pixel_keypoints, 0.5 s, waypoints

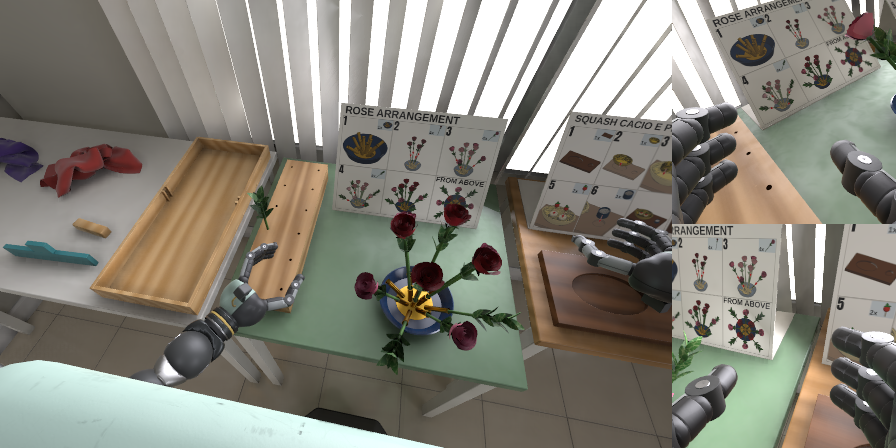R 492 27 586, -19 -50 85, 98 -15 14, 66, tips 0 -43 145, 23 41 146, 0 41 146, -23 41 146. L -112 90 672, 60 -57 56, 73 68 -8, 66, tips 0 43 145, 23 -40 147, 0 -42 147, -23 -41 146. Base. Camera 740, 0 -60 -80

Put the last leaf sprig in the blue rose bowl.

R834583500742526500784515501t500500500i500501500m500501500r500500500 L387539511432495556392482553t500501500i500500500m500500500r500500500 B500500500
